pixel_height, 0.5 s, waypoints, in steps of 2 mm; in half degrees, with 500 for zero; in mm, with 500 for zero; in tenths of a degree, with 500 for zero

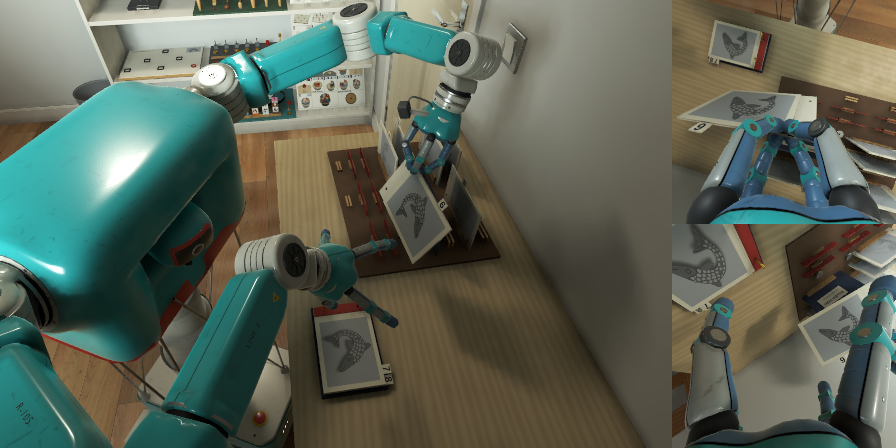R 39 566 403, 55 72 43, 64 -69 34, 126, tips 0 -72 123, 96 0 109, 0 73 123, -96 0 108. L 151 520 621, -33 92 -20, -89 -23 40, 2, tips 0 8 122, 8 0 122, 0 -8 122, -8 0 122. Base. Camera 1549, 0 74 67, 100 0 0

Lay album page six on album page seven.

R359274492500500500500t500500500i499500500m500500500r500500501 L384214504486480531498t500478483i469500473m500530474r532500472 B500500500
